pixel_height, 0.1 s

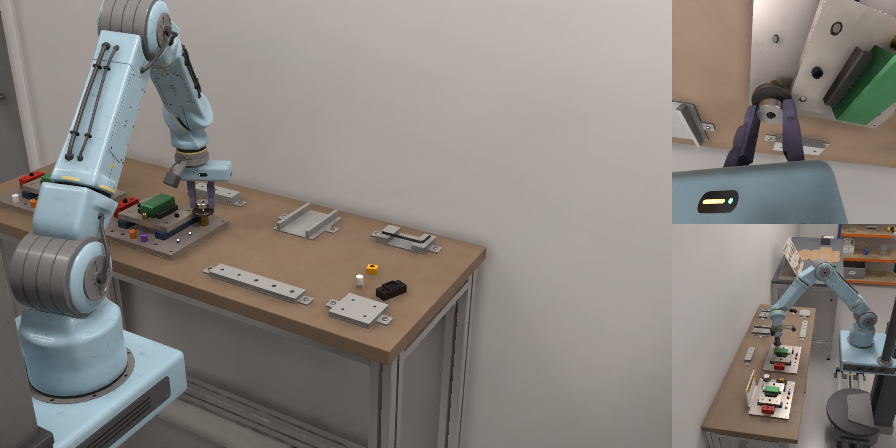R -296 675 1512, 0 100 0, -100 0 7, 27. Base. Camera 743, 0 43 90, 100 0 0

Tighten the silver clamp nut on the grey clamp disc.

R195199067500553500474 B500500500
